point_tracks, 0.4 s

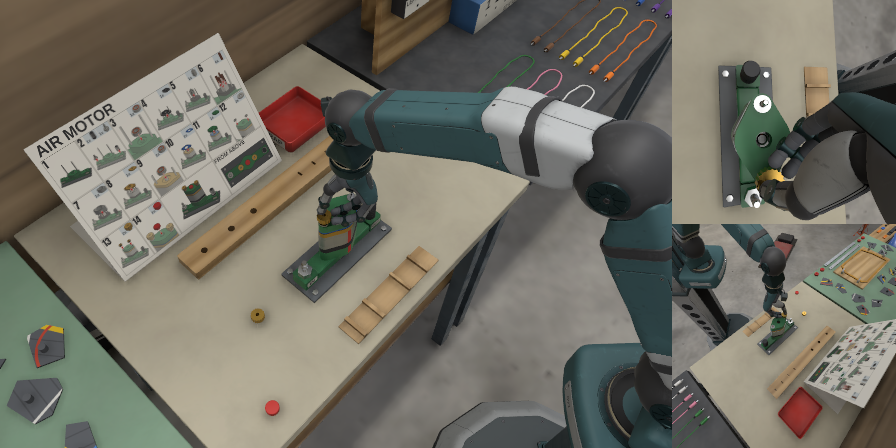R -12 -22 985, -60 49 63, 80 31 52, 13, tips 15 35 124, 21 62 124, 4 63 124. Base. Camera 964, 0 -58 -82
0: (372.8, 172.1, 0.909)
1: (320.5, 207.0, 0.977)
2: (335.8, 213.1, 0.994)
3: (0.015, 0.035, 0.124)
4: (0.021, 0.062, 0.124)
5: (0.004, 0.063, 0.124)
base: (0.000, 0.000, 0.000)

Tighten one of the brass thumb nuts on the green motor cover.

0: (348.5, 142.9, 0.944)
1: (318.1, 208.9, 0.967)
2: (330.8, 204.4, 1.008)
3: (0.015, 0.026, 0.125)
4: (0.021, 0.068, 0.125)
5: (0.004, 0.068, 0.125)
